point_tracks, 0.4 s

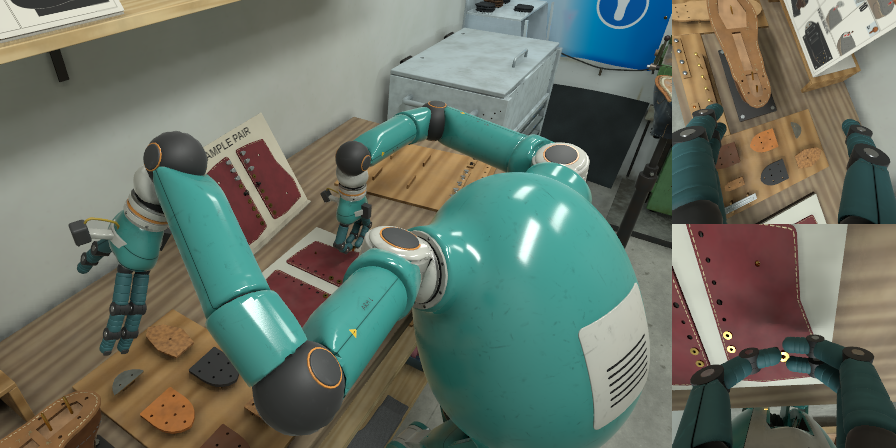R 36 55 1168, 0 81 59, 56 -49 67, 2, tips 0 -11 130, 12 7 130, -12 9 131. L -319 105 678, -54 77 33, -55 -63 55, 126, tips 0 75 145, 12 -74 147, -12 -74 147. Base. Camera 1611, 0 -81 -58
0: (351.2, 203.6, 1.098)
1: (347.9, 248.9, 1.161)
2: (353.0, 244.0, 1.175)
3: (0.000, -0.011, 0.130)
4: (0.012, 0.007, 0.130)
5: (-0.012, 0.009, 0.131)
10: (136.0, 233.1, 0.638)
11: (84.7, 264.4, 0.718)
12: (116.2, 341.5, 0.638)
13: (0.000, 0.075, 0.145)
14: (0.012, -0.074, 0.147)
15: (-0.012, -0.074, 0.147)
base: (0.000, 0.000, 0.000)

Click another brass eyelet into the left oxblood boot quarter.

0: (320.6, 228.3, 1.033)
1: (318.7, 274.6, 1.096)
2: (324.0, 269.7, 1.110)
3: (0.000, -0.009, 0.129)
5: (-0.012, 0.007, 0.130)
10: (135.9, 233.3, 0.638)
11: (84.7, 264.5, 0.718)
12: (116.1, 341.7, 0.638)
